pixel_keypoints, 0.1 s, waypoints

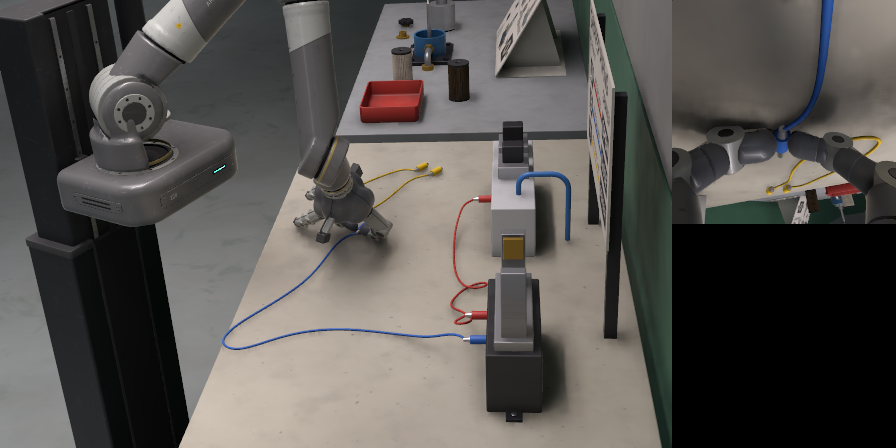R 46 11 2101, 24 46 85, -86 -30 41, 8, tips 0 -18 157, 30 121 160, 0 13 160, -30 125 157. Base. Camera 962, -8 -89 -45

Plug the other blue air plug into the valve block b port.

R508462500526508501518503499t500502499i500501499m500496498r500497503 B500500500
